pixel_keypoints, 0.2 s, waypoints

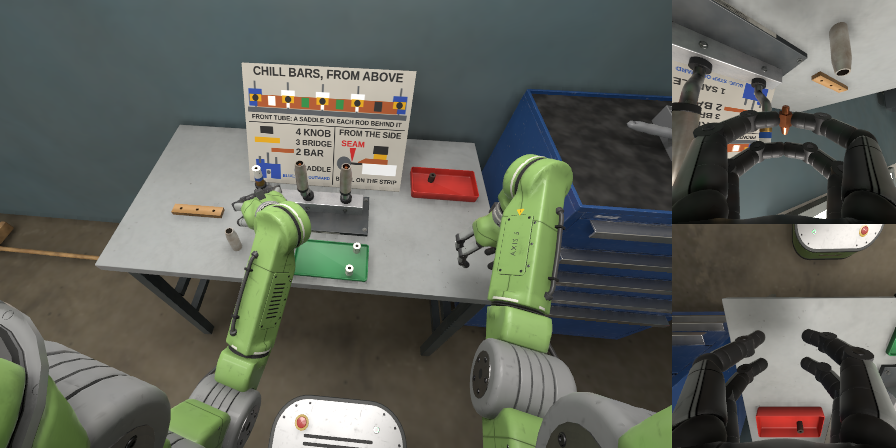R 324 76 705, 0 57 82, -100 -6 4, 40, tips 18 -28 147, 18 28 147, -18 28 146, -18 -28 146. L -187 -52 738, -39 -24 89, -87 40 -28, 8, tips 18 13 130, 18 -11 130, -18 -6 129, -18 6 129. Base. Head 5 55. Camera 1505, 0 -57 -82

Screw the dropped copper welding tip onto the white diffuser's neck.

R663504500t500500500i500500500m500500500r500500500 L434475495418453487426449484t500493496i500511494m500508495r500492495 B500500500 E500500
